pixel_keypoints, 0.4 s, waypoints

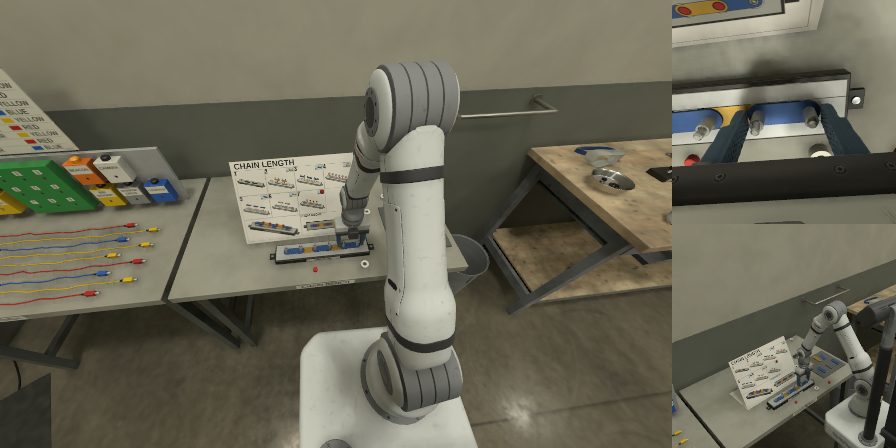R 51 66 827, 0 64 77, 99 -9 7, 71. Base. Camera 1580, 0 -64 -77

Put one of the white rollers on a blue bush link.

R516483459505520464523517462 B500500500
